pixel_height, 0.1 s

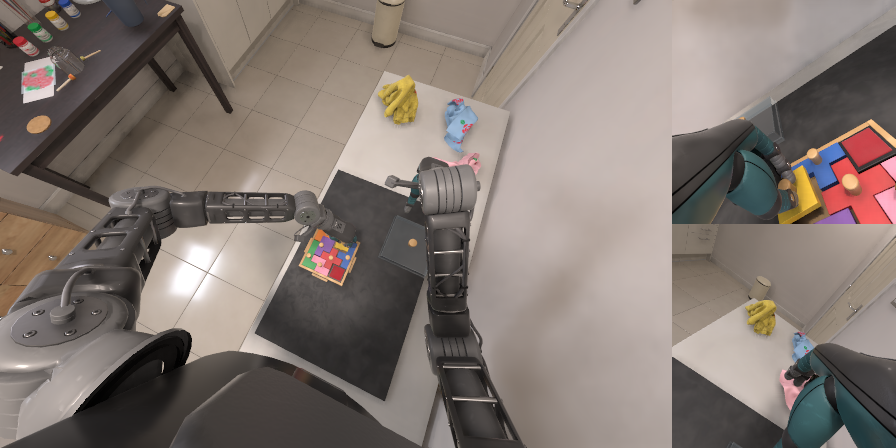R 201 514 260, 0 100 0, 41 0 91, 96, tips 15 -12 123, 21 106 124, 4 106 125, -13 107 122. L 23 759 183, 5 100 -2, -95 6 30, 6, tips 17 -37 125, 23 -59 125, 6 -57 125, -10 -43 57. Camera 824, 0 95 31, 100 0 0

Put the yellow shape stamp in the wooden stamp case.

R414188311 L341240065500501500494t501493498i499505498m500503499r500500500
